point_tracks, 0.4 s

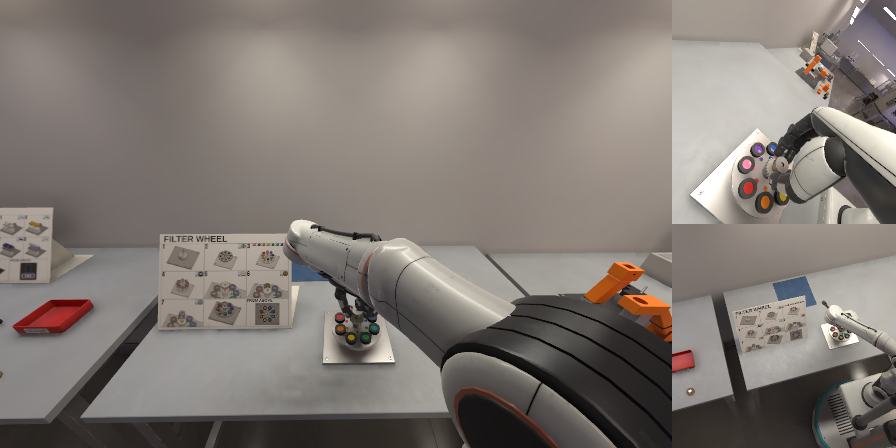R 64 249 644, 1 89 45, 99 -8 14, 28, tips 22 40 177, 34 89 178, 8 89 178, -14 61 80, -31 60 73. Base. Camera 629, 0 -88 -47
0: (358.9, 276.8, 0.589)
1: (349.0, 310.6, 0.640)
2: (365.2, 308.4, 0.647)
3: (0.022, 0.040, 0.177)
4: (0.034, 0.089, 0.178)
5: (0.008, 0.089, 0.178)
6: (-0.014, 0.061, 0.080)
7: (-0.031, 0.060, 0.073)
base: (0.000, 0.000, 0.000)

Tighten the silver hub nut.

0: (358.9, 277.4, 0.587)
1: (352.5, 316.2, 0.623)
2: (361.4, 304.0, 0.661)
4: (0.034, 0.093, 0.178)
5: (0.009, 0.093, 0.178)
6: (-0.014, 0.057, 0.088)
7: (-0.030, 0.056, 0.084)
